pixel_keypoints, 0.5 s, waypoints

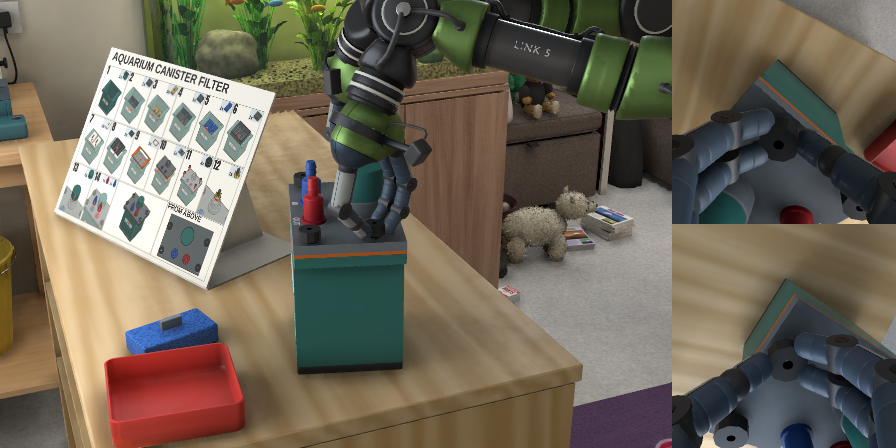R 31 -76 1313, 7 96 28, 67 16 -72, 14, tips 0 -16 144, 12 15 145, -12 16 146. L 43 -1 1151, 8 85 52, -76 39 -53, 13, tips 0 15 143, 12 -15 145, -12 -16 145. Base. Camera 672, -2 -92 -40

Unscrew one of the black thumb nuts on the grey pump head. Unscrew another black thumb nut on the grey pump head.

R509280491514414489529411508t500525487i500483492m500479491 L544354500539502499538488499t500472484i500523489m500523490 B500500500
